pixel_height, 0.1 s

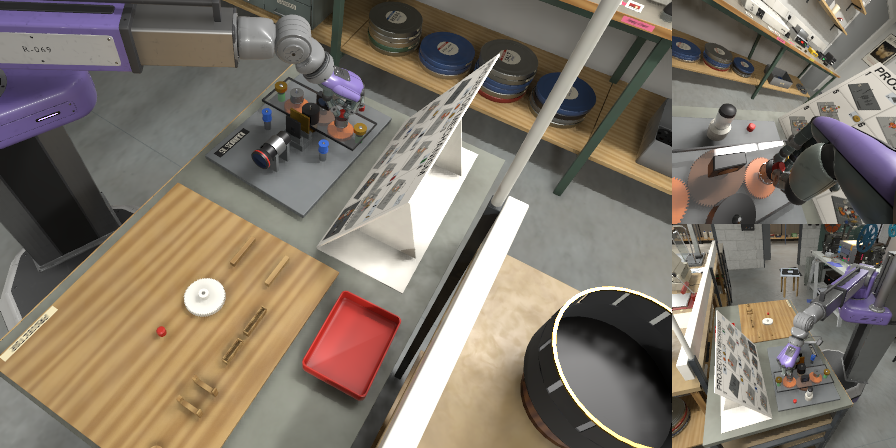R 63 758 812, 0 100 0, 98 0 19, 5, tips 15 37 121, 23 58 122, 6 56 121, -8 29 67, -16 31 58. Base. Camera 842, 5 83 56, 100 -6 0

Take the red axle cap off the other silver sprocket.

R342109086500500500495t500503499i499498499m500500500r500501501l500500501 B500500500
